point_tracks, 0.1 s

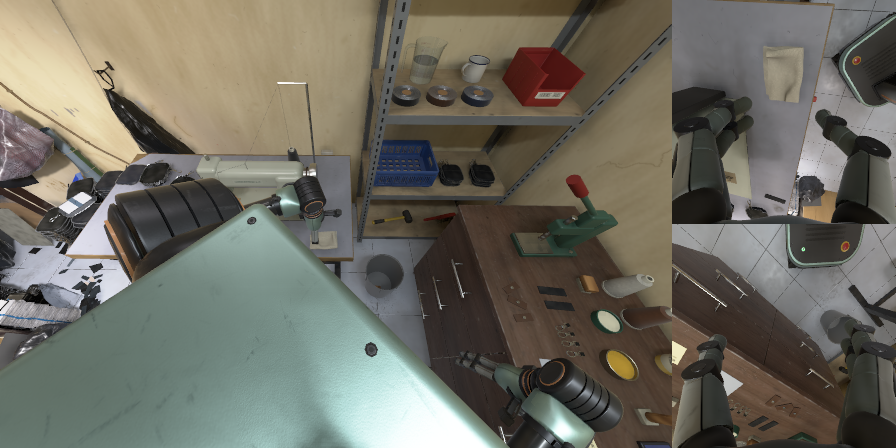R 377 391 550, 0 54 84, -70 -60 38, 126, tips 0 -75 146, 12 74 147, -12 74 147. L -67 17 772, 0 38 93, 2 92 -38, 70, tips 0 44 145, 12 -43 146, -12 -43 146. Camera 1623, 0 -54 -84
0: (523.2, 385.8, 0.449)
1: (518.8, 409.6, 0.522)
2: (461.3, 357.3, 0.578)
3: (0.000, -0.075, 0.146)
4: (0.012, 0.074, 0.147)
5: (-0.012, 0.074, 0.147)
10: (312.5, 213.2, 0.661)
11: (315.4, 240.3, 0.754)
12: (315.7, 215.9, 0.789)
13: (0.000, 0.044, 0.145)
14: (0.012, -0.043, 0.146)
15: (-0.012, -0.043, 0.146)

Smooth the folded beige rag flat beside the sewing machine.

0: (523.1, 385.7, 0.449)
1: (518.7, 409.4, 0.522)
2: (461.3, 357.2, 0.578)
10: (313.6, 212.9, 0.648)
11: (316.4, 240.7, 0.741)
12: (316.6, 215.8, 0.776)
13: (0.000, 0.045, 0.145)
